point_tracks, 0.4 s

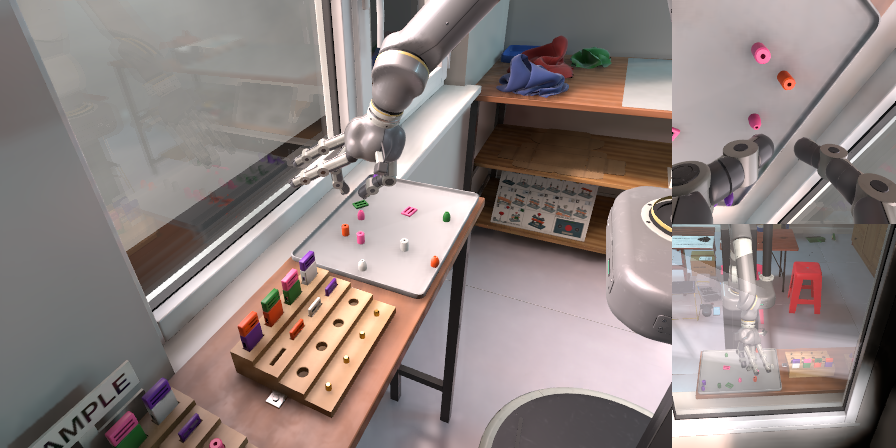R 40 -75 912, -24 64 73, -97 -17 -17, 17, tips 0 -21 176, 30 125 157, 0 19 178, -30 124 157. Camera 552, -8 -82 -56
0: (372.2, 141.4, 0.824)
1: (363.0, 188.2, 0.915)
2: (345.6, 184.8, 0.908)
3: (0.000, -0.021, 0.176)
4: (0.030, 0.125, 0.157)
5: (0.000, 0.019, 0.178)
6: (-0.030, 0.124, 0.157)

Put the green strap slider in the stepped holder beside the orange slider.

0: (369.4, 136.6, 0.858)
1: (364.9, 178.5, 0.957)
2: (348.4, 179.4, 0.947)
5: (0.000, 0.018, 0.178)
